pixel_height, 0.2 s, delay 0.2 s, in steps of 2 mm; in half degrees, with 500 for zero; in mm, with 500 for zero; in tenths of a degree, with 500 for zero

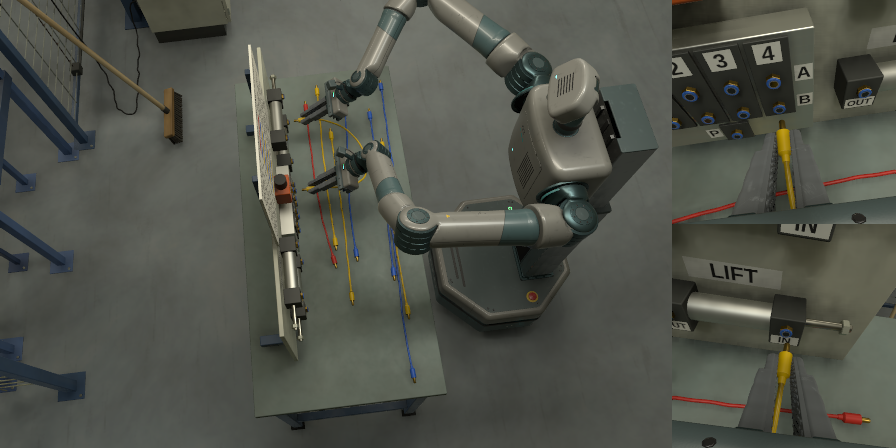R -169 1730 1093, -76 64 -9, -11 0 99, 15. L -139 1737 838, -77 64 -9, -11 0 99, 14. Base. Camera 2715, -4 93 38, 100 4 0

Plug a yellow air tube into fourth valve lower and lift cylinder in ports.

R299119492500500500485 L307187489500500497486 B500500500
